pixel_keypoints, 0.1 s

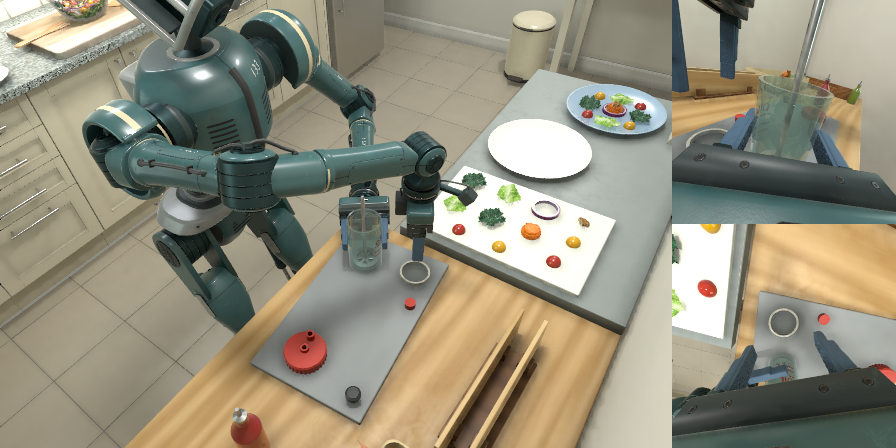R 162 28 987, 7 70 71, -11 71 -69, 80. L 60 39 1040, -3 71 -70, -100 3 8, 71. Base. Camera 1715, -7 -70 -71

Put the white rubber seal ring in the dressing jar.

R582474528579511525579565526 L527468500510527499545526501
